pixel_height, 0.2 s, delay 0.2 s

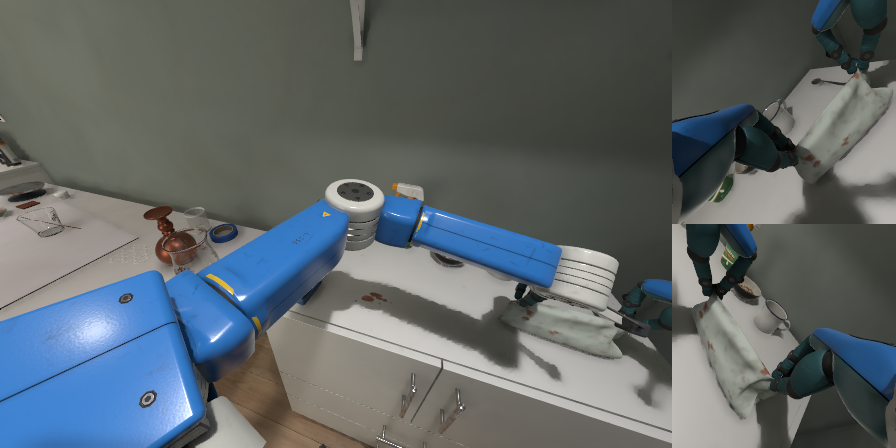R 582 412 259, 0 99 14, -2 -14 99, 0, tips 15 37 125, 21 50 125, 5 48 126. L 413 414 312, 8 99 12, -56 14 -82, 0, tips 16 -38 126, 23 -50 126, 5 -49 125. Base. Head 33 35. Camera 611, 0 57 82, 100 0 0

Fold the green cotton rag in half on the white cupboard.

R627321196502500500500t502517494i499489495m500494497 L522299195502500500500t501482494i497511496m500503498 B500500500
